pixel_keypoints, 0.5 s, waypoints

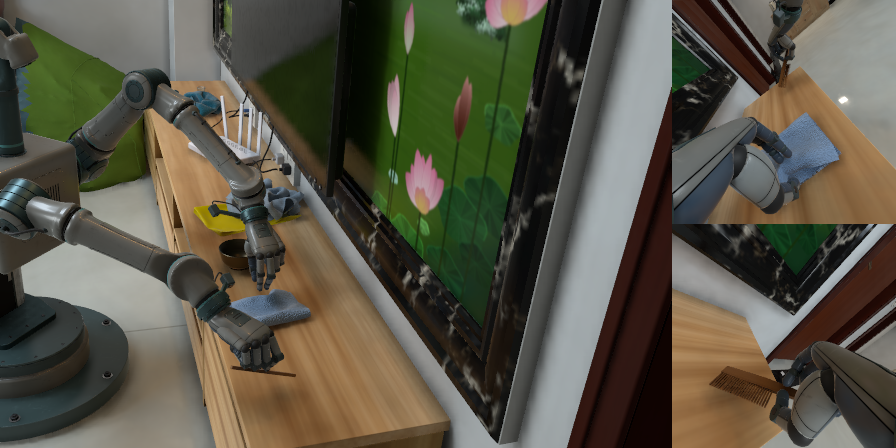R -133 269 1274, 18 94 27, 85 -1 -53, 0, tips 18 36 104, 19 58 105, 7 32 70, -8 29 64, -17 30 57. L -176 129 1616, -5 93 37, -49 -35 80, 28, tips 15 -27 121, 23 -70 123, 6 -70 122, -8 -31 77, -18 -32 70. Camera 1256, 8 -90 -44

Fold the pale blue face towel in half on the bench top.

R412630500t499503498i502492494m500500500r500500499l501500501 L424529503421596500428606503t499501501i500501500m500501501r500500501l500499501
